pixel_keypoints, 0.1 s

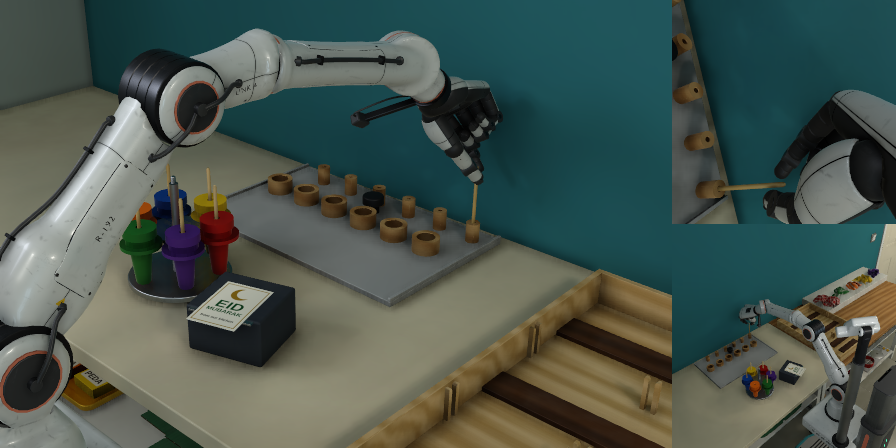R 235 -95 1627, 50 78 37, 17 -51 84, 6, tips 21 47 176, 22 86 178, 9 62 106, -14 57 94, -30 56 85. Base. Camera 779, 0 -90 -44

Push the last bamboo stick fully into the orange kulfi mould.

R605333502637427501637415503t500500500i500499500m500500500r500500500l500500500 B500500500
